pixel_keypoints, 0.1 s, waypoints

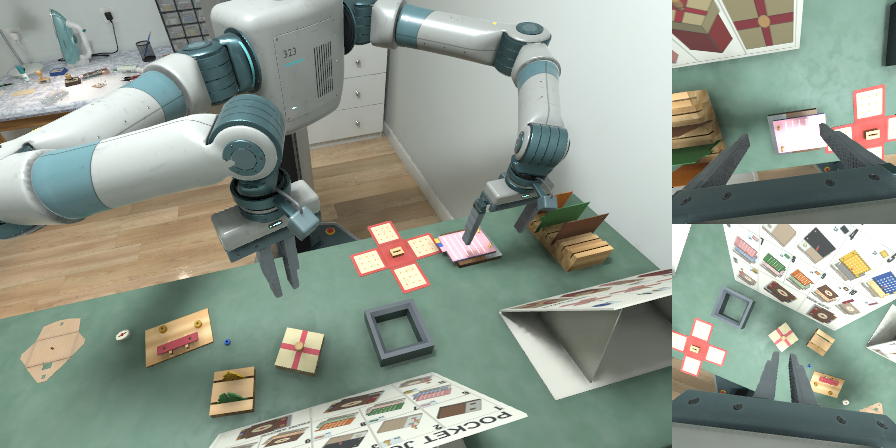R -82 94 538, 3 71 70, -85 39 -36, 18. L 379 20 817, 3 63 78, -97 21 -13, 128. Base. Camera 707, -4 -69 -72

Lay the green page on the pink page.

R435508499458579499437595499 L684425505642500483698482484 B500500500
